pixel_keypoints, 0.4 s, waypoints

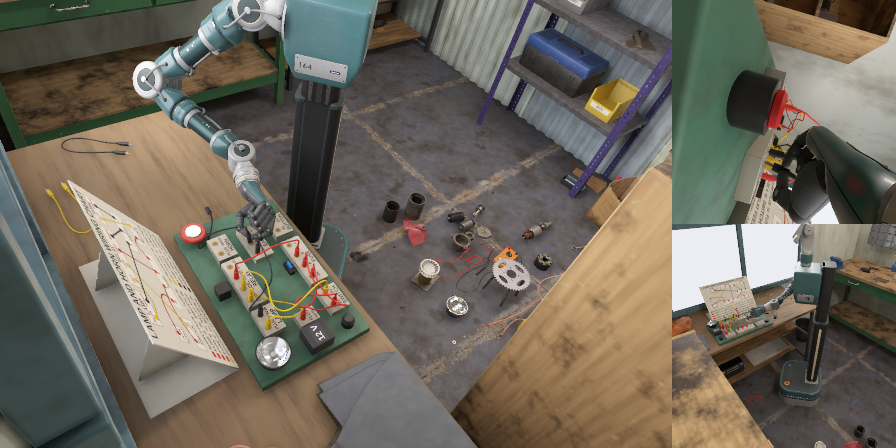R -212 36 1201, -35 87 -34, 93 28 -25, 0, tips 18 35 106, 19 56 108, 7 45 63, -10 43 56, -22 42 51. Base. Camera 1791, 14 -66 -74

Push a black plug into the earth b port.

R432458500409520499414523501t501505498i501496498m500499501r500500500l500500500 B500500500
